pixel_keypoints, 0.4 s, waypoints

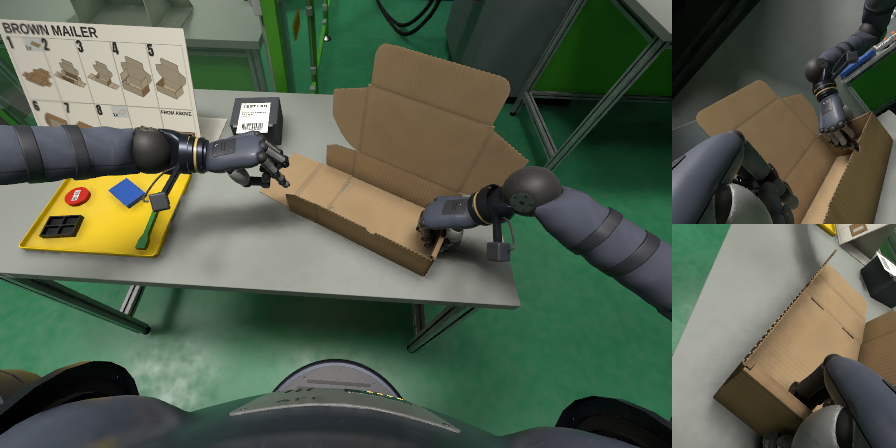R 205 42 625, 11 56 82, -90 -30 32, 3, tips 17 33 124, 21 51 125, 4 50 123, -13 49 120, -27 51 109. L -99 -79 562, 61 35 71, -78 40 47, 0, tips 21 -44 81, 18 -47 124, 6 -44 74, -10 -40 66, -22 -38 59. Camera 1380, 0 -53 -85

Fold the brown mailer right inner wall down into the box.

R605486528599537524591534521t504542477i497477488m501493496r501496498l499501500 L372383589424422584430412587t500500500i500499500m499500501r500500500l500500501
